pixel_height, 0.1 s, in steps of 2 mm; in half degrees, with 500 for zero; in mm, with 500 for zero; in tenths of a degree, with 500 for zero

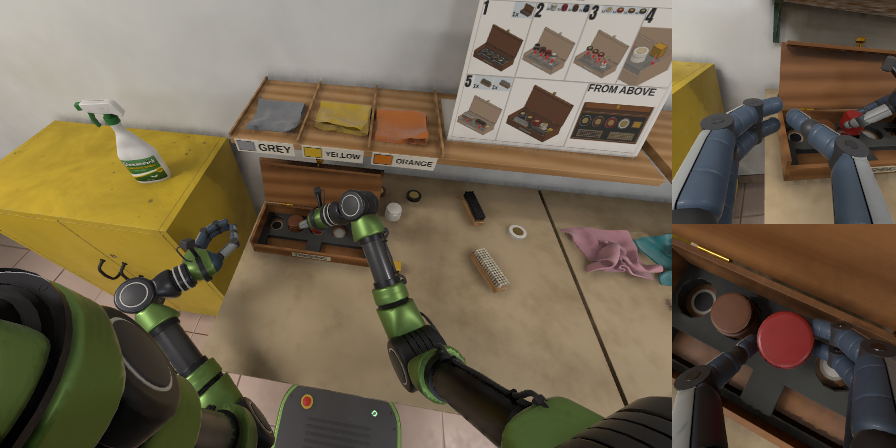R -58 664 503, -21 82 53, 93 0 37, 47, tips 0 -31 145, 12 33 147, -12 33 147. L -281 565 406, 28 9 96, 96 0 -28, 4, tips 0 11 145, 12 -10 146, -12 -10 147. Base. Camera 1531, 0 80 59, 100 0 0

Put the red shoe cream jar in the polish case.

R316220432500500500485t500512497i500489498m500489498 L227227483500500500501t500500500i500499500m500500500 B500500500
